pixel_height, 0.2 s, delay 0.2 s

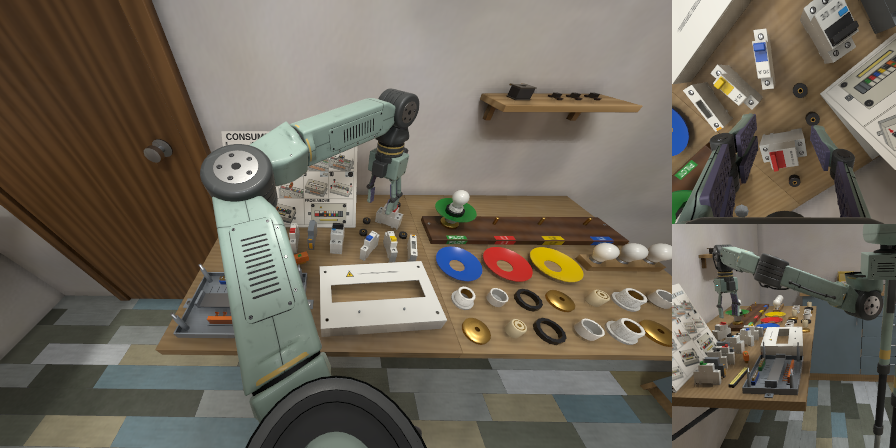R 130 384 524, -1 100 -1, -74 0 67, 58. Base. Head 0 42. Camera 515, 0 67 74, 100 0 0

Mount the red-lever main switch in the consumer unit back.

R391196108502479500500 B500500500
